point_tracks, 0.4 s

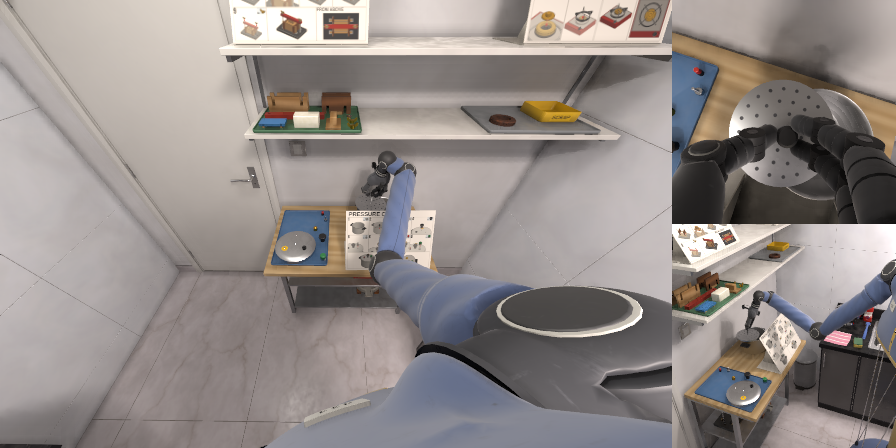R 191 -163 1183, -9 40 91, 97 -18 17, 13, tips 0 -18 176, 15 16 177, -15 18 178. Base. Head -26 44. Camera 953, 0 -71 -70
0: (377.2, 178.9, 1.074)
1: (368.3, 192.6, 1.180)
2: (374.1, 191.7, 1.186)
3: (0.000, -0.018, 0.176)
4: (0.015, 0.016, 0.177)
5: (-0.015, 0.018, 0.178)
base: (0.000, 0.000, 0.000)
head: (-0.452, 0.769)

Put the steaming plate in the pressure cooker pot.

0: (378.0, 178.7, 1.073)
1: (370.4, 192.3, 1.181)
2: (373.9, 191.7, 1.184)
3: (0.000, -0.006, 0.171)
4: (0.015, 0.008, 0.174)
5: (-0.015, 0.007, 0.174)
base: (0.000, 0.000, -0.001)
head: (-0.450, 0.769)
